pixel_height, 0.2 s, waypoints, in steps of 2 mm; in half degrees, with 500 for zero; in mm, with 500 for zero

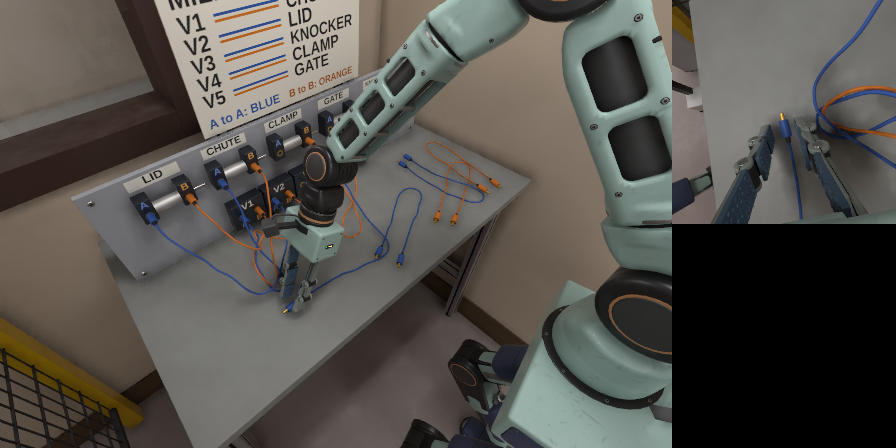R -105 580 360, -30 91 -28, -67 0 74, 30. Camera 1420, -3 72 69, 100 4 0

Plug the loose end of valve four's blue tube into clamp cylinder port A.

R294297414501502499500
